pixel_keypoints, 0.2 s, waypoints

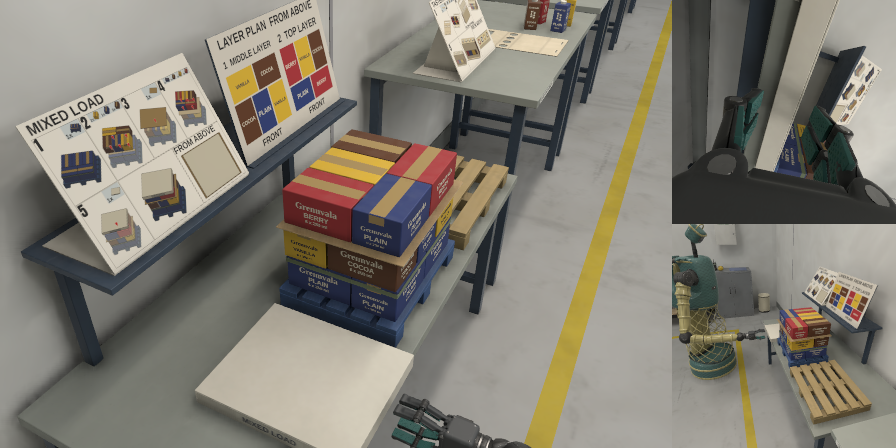R 139 397 1230, -88 -26 40, -1 -82 -57, 62. Base. Camera 1040, 0 -83 -56

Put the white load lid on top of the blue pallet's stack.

R614818506558802506560762506 B500500500
